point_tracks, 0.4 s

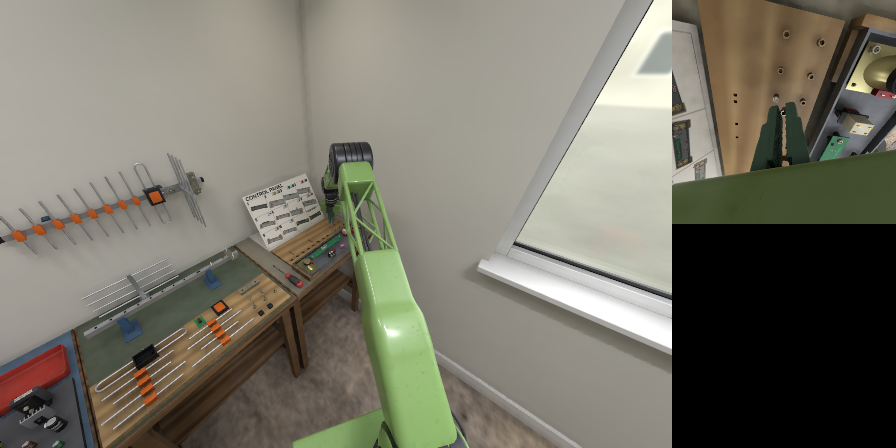R -26 -4 1292, 0 82 57, 97 14 -22, 7. Base. Camera 761, 0 -83 -56
0: (330.2, 204.2, 1.224)
1: (328.3, 222.0, 1.295)
2: (332.8, 222.6, 1.289)
base: (0.000, 0.000, 0.000)

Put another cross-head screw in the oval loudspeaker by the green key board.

0: (323.2, 211.2, 1.157)
1: (322.2, 229.7, 1.227)
2: (325.7, 230.2, 1.223)
